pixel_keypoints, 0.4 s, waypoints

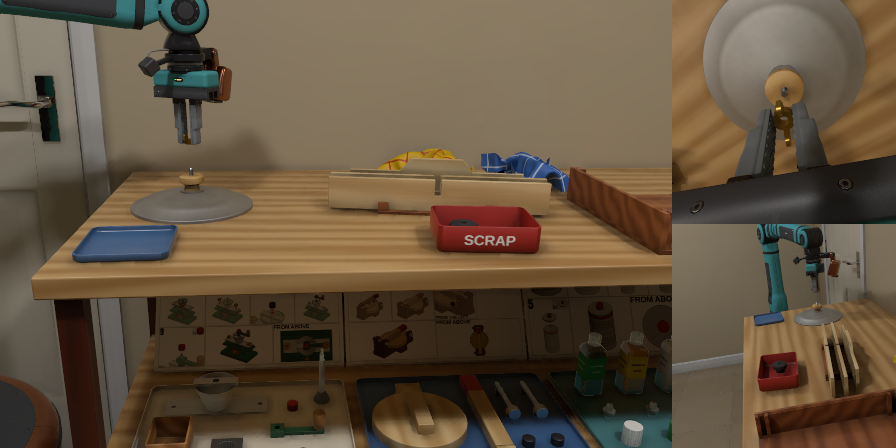R -273 -162 1194, -1 95 30, -94 -11 33, 17. Camera 340, 1 -95 -30

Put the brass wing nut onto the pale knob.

R351292507359390510349388505
